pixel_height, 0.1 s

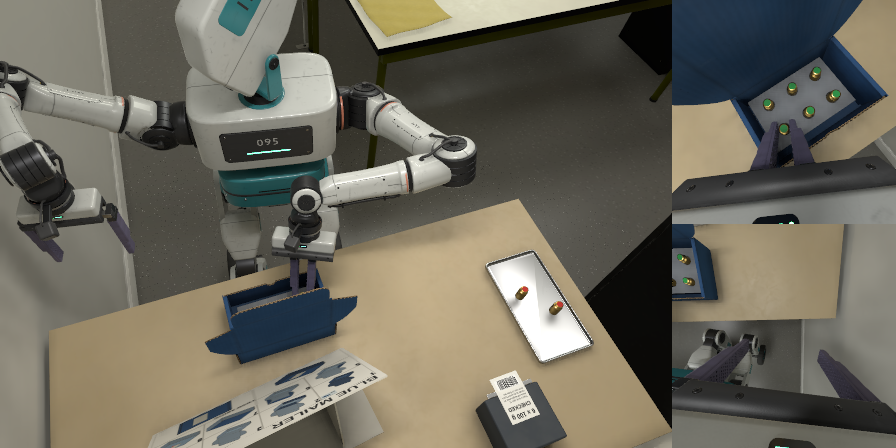R -469 852 493, 0 100 0, -99 0 -15, 128. L -59 1008 468, -5 90 -43, -99 0 12, 20. Base. Camera 1057, 1 84 55, 100 -2 0

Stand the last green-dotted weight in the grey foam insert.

R093249205 L301295047501500500515 B500500500
